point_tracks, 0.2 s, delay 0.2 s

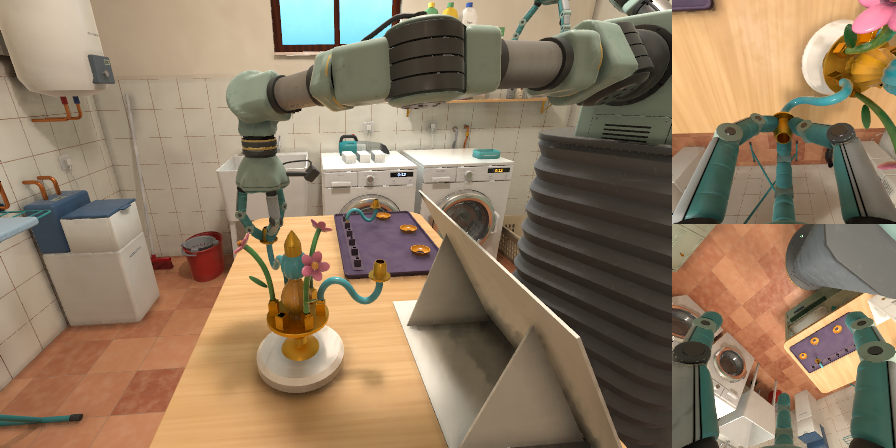R 585 -512 908, 2 93 38, -88 20 -43, 142, tips 0 -82 147, 71 41 147, -71 41 147. L -133 17 631, 0 93 38, 53 32 -78, 13, tips 0 14 145, 14 -7 145, -12 -7 145. Base. Camera 452, -2 -93 -38
0: (555.6, -13.0, 0.863)
1: (562.4, 40.1, 0.943)
2: (527.3, 37.3, 0.873)
3: (0.000, -0.082, 0.147)
4: (0.071, 0.041, 0.147)
5: (-0.071, 0.041, 0.147)
10: (260.9, 170.2, 0.586)
11: (269.6, 234.6, 0.618)
12: (263.2, 228.7, 0.644)
13: (0.000, 0.014, 0.145)
14: (0.014, -0.007, 0.145)
15: (-0.012, -0.007, 0.145)
base: (0.000, 0.000, 0.000)

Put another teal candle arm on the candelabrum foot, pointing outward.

0: (555.5, -13.0, 0.863)
1: (562.3, 40.1, 0.943)
2: (527.2, 37.3, 0.873)
10: (261.5, 175.3, 0.589)
11: (270.3, 239.2, 0.620)
12: (263.6, 232.9, 0.648)
13: (0.001, -0.010, 0.129)
14: (-0.015, 0.013, 0.121)
15: (0.014, 0.010, 0.126)
